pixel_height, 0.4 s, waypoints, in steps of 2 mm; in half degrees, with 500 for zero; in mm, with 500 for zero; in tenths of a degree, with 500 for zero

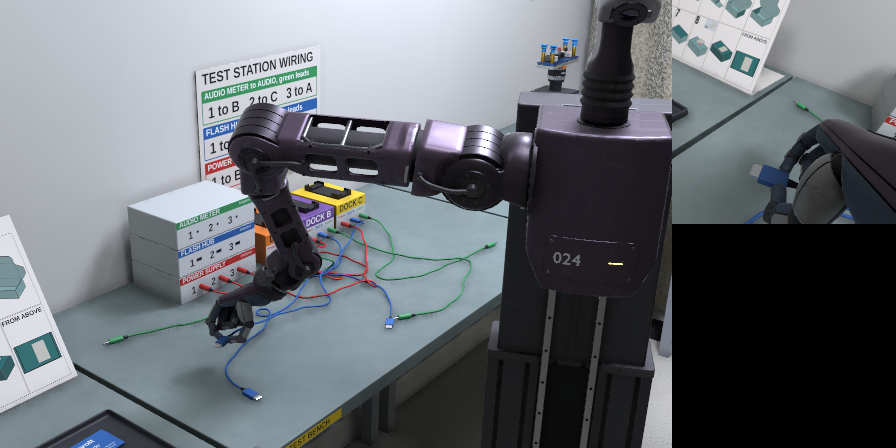R -187 730 1287, -23 89 -39, -86 0 52, 5, tips 15 26 90, 16 50 92, 5 38 53, -8 35 48, -18 34 44. Base. Camera 1642, 0 37 93, 100 -1 0

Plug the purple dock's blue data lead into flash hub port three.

R228331459500558501495t501509496i501491496m500499501r500499500l500500500 B500500500
